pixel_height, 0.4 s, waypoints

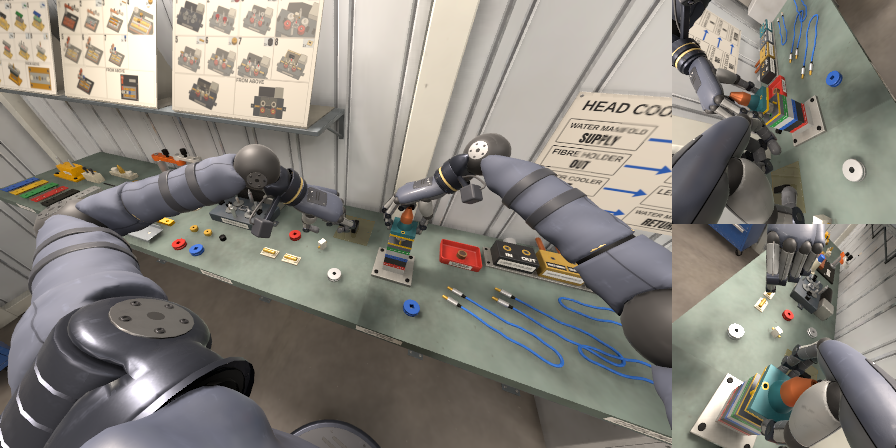R 169 372 409, 1 100 0, -93 1 37, 52, tips 16 13 124, 24 80 125, 6 80 126, -10 43 56, -22 42 51. L -17 364 380, 4 95 31, -100 3 5, 25, tips 16 -19 107, 17 -74 107, 6 -44 74, -10 -40 66, -22 -39 59. Base. Head 33 42. Camera 536, 0 67 75, 100 0 0

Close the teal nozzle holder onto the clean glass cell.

R403228155499496501484t503531493i498484497m499485496r500499500l501500500 L328231172500500500499t500500500i500499500m500500500r500500499l500500500 B500500500
